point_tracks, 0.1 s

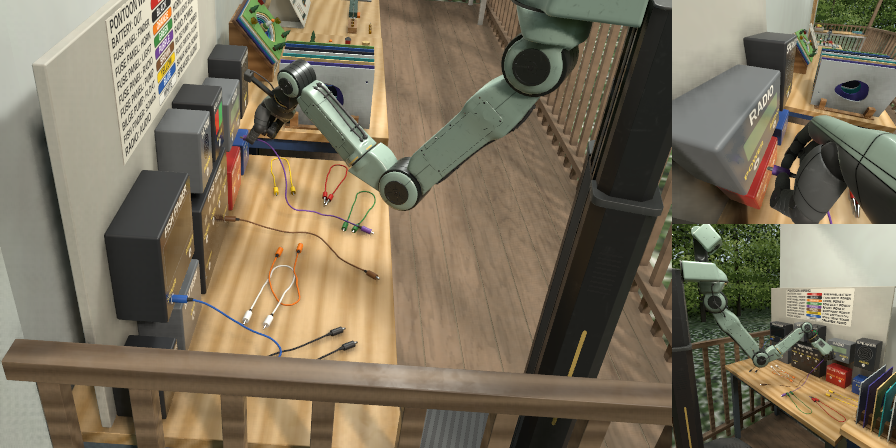R -219 -211 1718, -53 76 36, 7 -38 92, 1, tips 23 40 128, 25 67 131, 8 54 76, -13 52 68. Base. Camera 964, 6 -84 -54
0: (272.8, 101.4, 1.675)
1: (248.4, 141.5, 1.709)
2: (250.0, 139.3, 1.728)
3: (0.023, 0.040, 0.128)
4: (0.025, 0.067, 0.131)
5: (0.008, 0.054, 0.076)
6: (-0.013, 0.052, 0.068)
base: (0.000, 0.000, 0.000)

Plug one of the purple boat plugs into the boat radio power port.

0: (267.9, 99.9, 1.675)
1: (244.9, 140.7, 1.710)
2: (246.7, 138.6, 1.729)
3: (0.024, 0.045, 0.127)
4: (0.025, 0.063, 0.129)
5: (0.008, 0.054, 0.077)
6: (-0.013, 0.051, 0.067)
